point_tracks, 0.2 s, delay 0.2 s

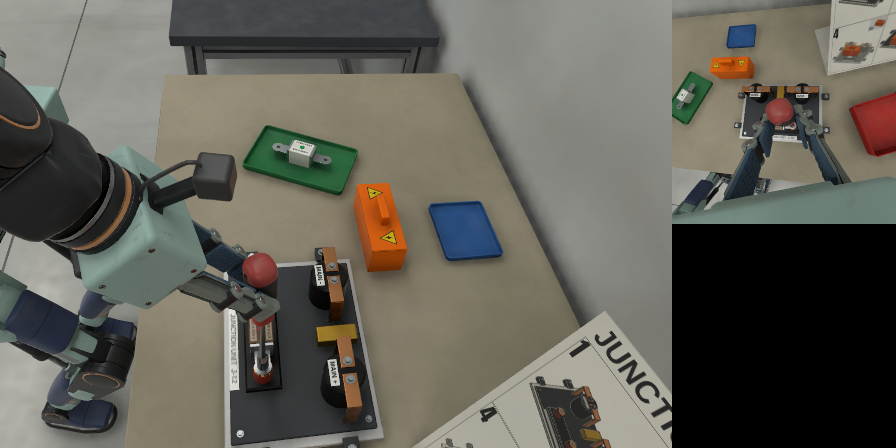R -83 61 498, 41 39 83, 42 73 -54, 33. Camera 674, 9 -63 -77
0: (164.9, 241.9, 0.399)
1: (240.8, 264.8, 0.512)
2: (258.3, 307.8, 0.484)

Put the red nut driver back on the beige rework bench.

0: (161.1, 228.7, 0.386)
1: (245.4, 267.8, 0.491)
2: (252.4, 284.7, 0.480)
